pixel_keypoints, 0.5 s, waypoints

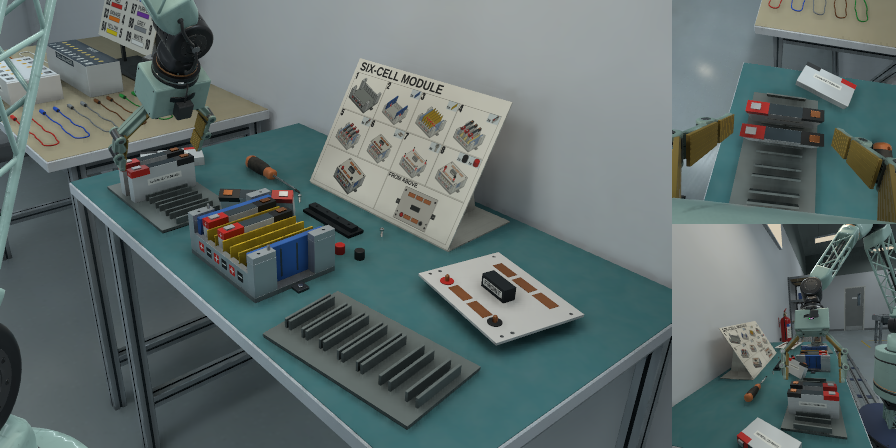R -381 -150 1516, -32 59 75, 78 -29 56, 166. Camera 668, 0 -89 -46

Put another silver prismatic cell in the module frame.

R332344502292414509355390496
